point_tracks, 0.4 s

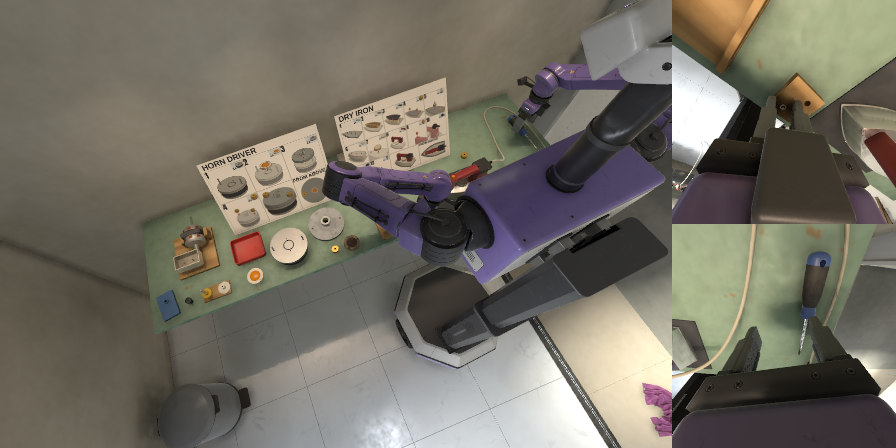R 715 -385 1240, 8 43 90, 79 -57 21, 68. L 330 -31 1181, 9 43 90, 60 -75 29, 24. Base. Camera 1108, -9 -42 -90
0: (537.1, 97.9, 1.132)
1: (514.3, 128.3, 1.231)
2: (529.8, 116.5, 1.249)
10: (431.6, 198.1, 1.073)
11: (428.7, 210.0, 1.188)
12: (422.5, 218.9, 1.175)
base: (0.000, 0.000, 0.000)

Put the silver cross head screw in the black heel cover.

0: (540.9, 96.0, 1.164)
1: (516.5, 123.9, 1.268)
2: (535.7, 115.7, 1.277)
10: (431.4, 198.2, 1.074)
11: (428.6, 210.0, 1.188)
12: (422.4, 218.9, 1.175)
